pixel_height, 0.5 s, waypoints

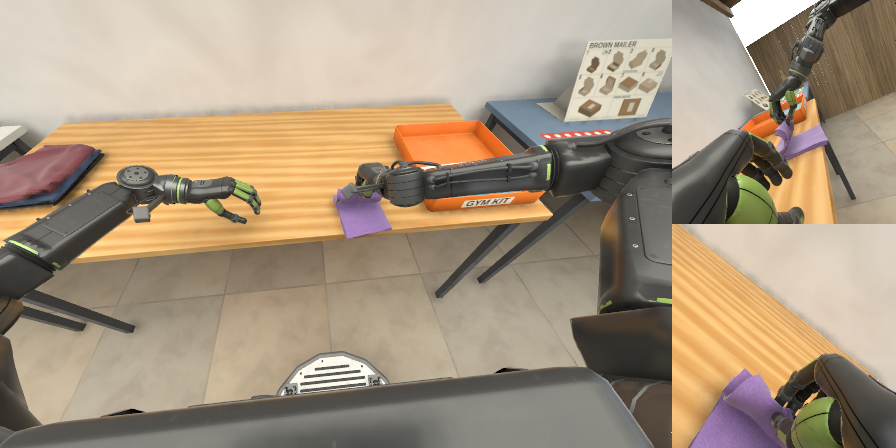R 73 442 455, -12 96 25, -19 -27 94, 0, tips 17 43 122, 21 60 126, 4 57 125, -13 54 122, -28 55 109. L -221 434 369, 54 84 -5, -81 50 -32, 31, tips 15 -24 124, 21 -70 125, 4 -70 125, -13 -70 122, -28 -73 109. Base. Head -5 52. Camera 527, 0 79 62, 100 0 0

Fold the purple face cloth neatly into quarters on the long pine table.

R362200068506500502499t500512495i499488496m500497498r500500500l500501500 L248214092500499500499t500501500i500501500m500499500r500499500l500499500 B499501500
